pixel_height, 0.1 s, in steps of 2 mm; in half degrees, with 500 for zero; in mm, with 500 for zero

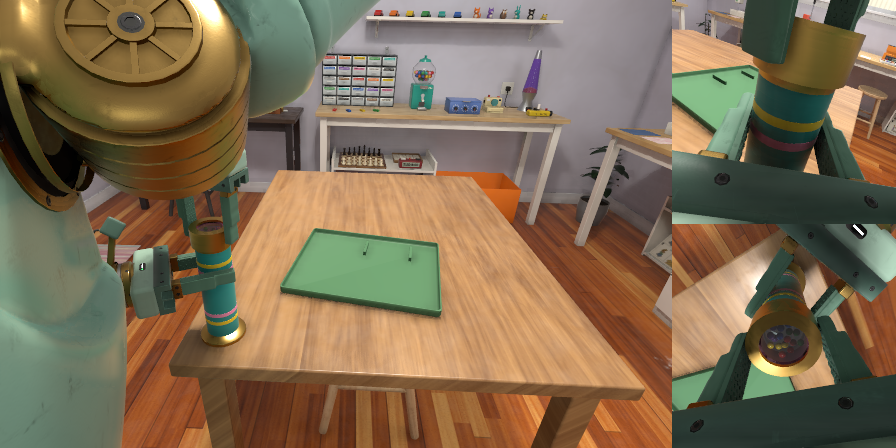R -174 253 472, -1 100 0, -95 0 31, 56. L -164 316 476, 92 0 40, 40 0 -92, 48. Camera 1192, 1 45 89, 100 -2 0

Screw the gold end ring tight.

R210230470500536500497 L223265438500500500494
